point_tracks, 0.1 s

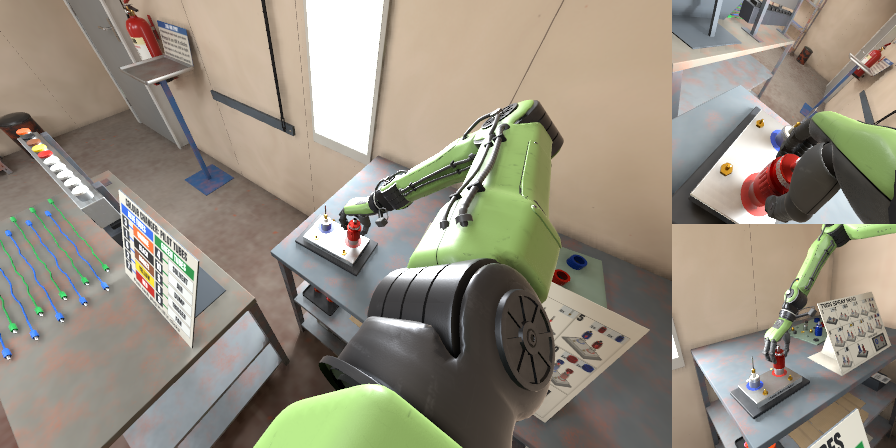R 59 15 830, 0 64 76, -85 -40 34, 42, tips 15 18 124, 24 75 126, 6 75 125, -10 40 66. Base. Head -52 50. Camera 1586, 0 -64 -77
0: (355.9, 200.8, 0.738)
1: (362.1, 231.6, 0.819)
2: (345.2, 223.7, 0.840)
3: (0.015, 0.018, 0.124)
4: (0.024, 0.075, 0.126)
5: (0.006, 0.075, 0.125)
6: (-0.010, 0.040, 0.066)
base: (0.000, 0.000, 0.000)
head: (-0.909, 0.873)

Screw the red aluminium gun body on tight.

0: (355.8, 200.8, 0.738)
1: (361.4, 231.2, 0.820)
2: (345.9, 224.0, 0.839)
3: (0.015, 0.021, 0.124)
4: (0.023, 0.072, 0.125)
5: (0.006, 0.074, 0.125)
